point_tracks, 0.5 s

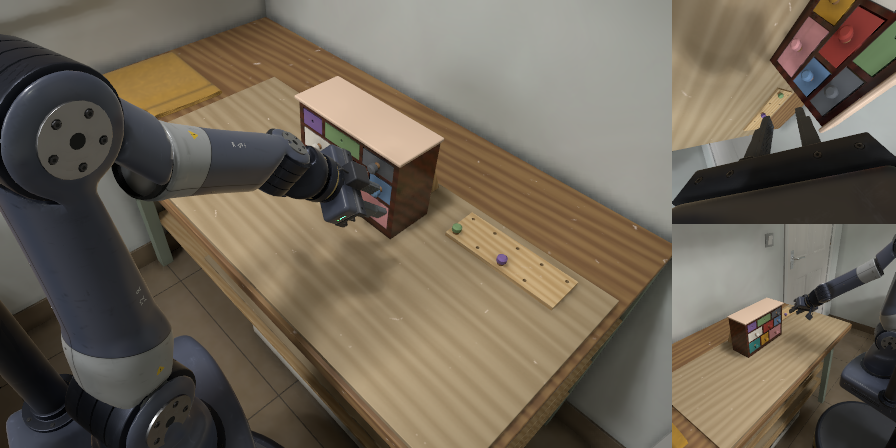R 63 -40 839, 63 18 76, -21 -90 39, 34. Base. Camera 747, 1 -69 -72
0: (326.5, 180.9, 0.748)
1: (377.5, 213.6, 0.828)
2: (369.7, 184.5, 0.849)
base: (0.000, 0.000, 0.000)

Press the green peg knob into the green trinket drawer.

0: (395.1, 167.9, 0.751)
1: (407.3, 221.4, 0.841)
2: (418.2, 193.3, 0.859)
